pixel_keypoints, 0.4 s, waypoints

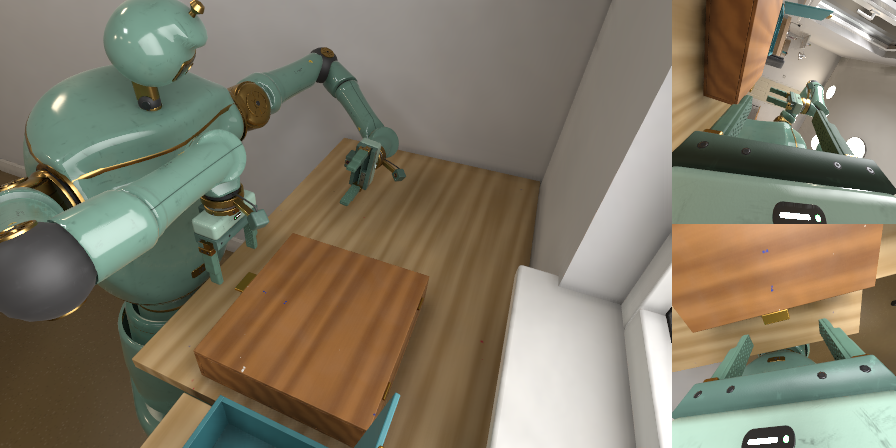R -184 63 753, -1 78 63, -44 56 -70, 93. L 29 -88 921, -41 57 -71, 14 -73 -67, 85. Base. Camera 672, 1 -78 -63

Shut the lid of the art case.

R370480421404532437358598424 L534393498520396493511460503 B500500500
